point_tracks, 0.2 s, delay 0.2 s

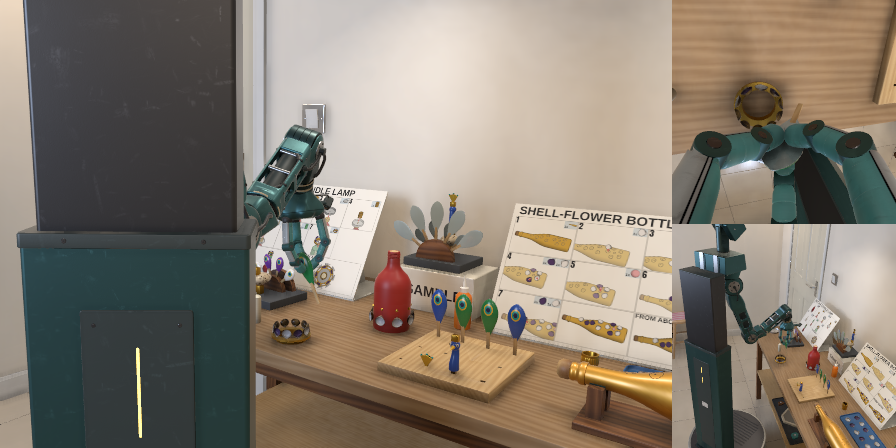R -60 81 1197, 12 99 1, 36 -3 -93, 5, tips 0 -9 151, 8 5 150, -13 7 153. Base. Camera 424, 2 -99 -16
0: (298.1, 204.2, 1.196)
1: (303.3, 263.1, 1.209)
2: (307.2, 263.6, 1.185)
3: (0.000, -0.009, 0.151)
4: (0.008, 0.005, 0.150)
5: (-0.013, 0.007, 0.153)
base: (0.000, 0.000, 0.000)

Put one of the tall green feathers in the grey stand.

0: (298.1, 205.0, 1.201)
1: (303.7, 263.7, 1.211)
2: (306.8, 264.0, 1.192)
3: (-0.002, 0.000, 0.146)
4: (-0.003, 0.007, 0.146)
5: (0.011, -0.010, 0.135)
base: (0.096, 0.000, -0.003)
